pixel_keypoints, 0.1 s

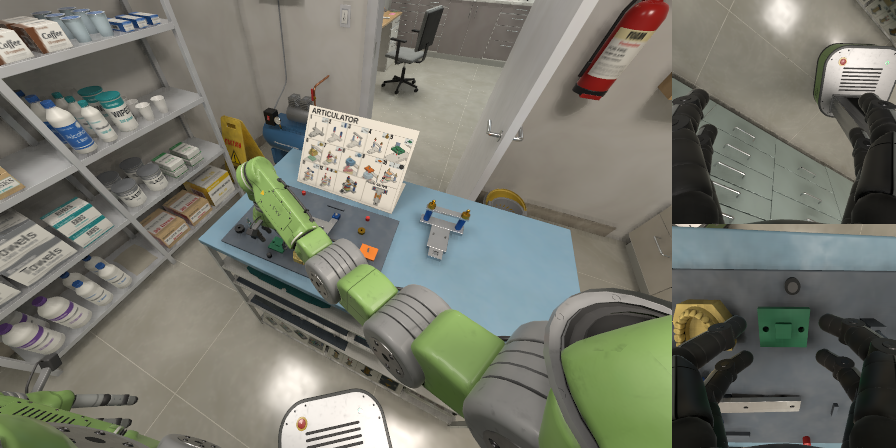R -191 45 786, 0 64 77, -93 -29 24, 63, tips 18 -40 147, 18 39 146, -18 39 146, -18 -39 146. L -484 379 474, 0 64 77, 98 -13 11, 126, tips 18 74 147, 18 -74 147, -18 -74 147, -18 74 147. Base. Head -10 50. Camera 694, 0 -64 -77

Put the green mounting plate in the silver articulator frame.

R434489527451530525433520523t500502500i500498500m500498500r500502500 L191788500291778500209803500 B500500500
